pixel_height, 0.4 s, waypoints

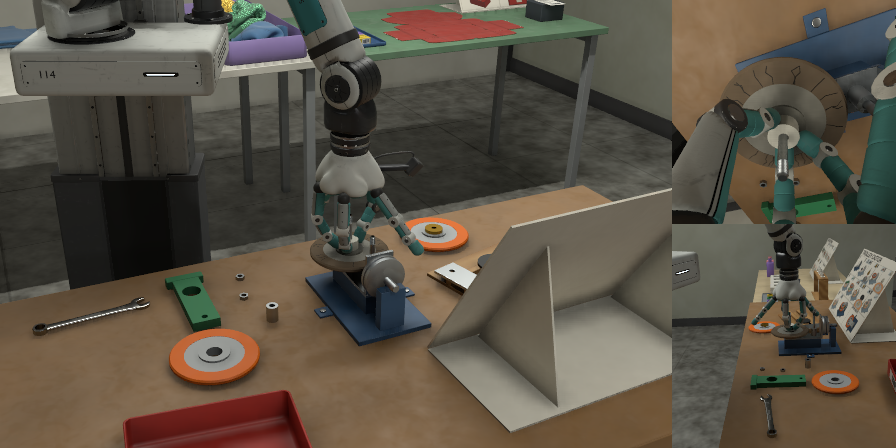R 24 578 1107, 0 100 0, -74 0 -68, 22, tips 0 -19 146, 110 -36 131, 11 16 146, -11 15 147, -110 -36 132. Camera 664, 0 45 89, 100 -1 0

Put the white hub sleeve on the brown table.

R349236089500500500485t500509496i490503507m497495497r504492496l510504508
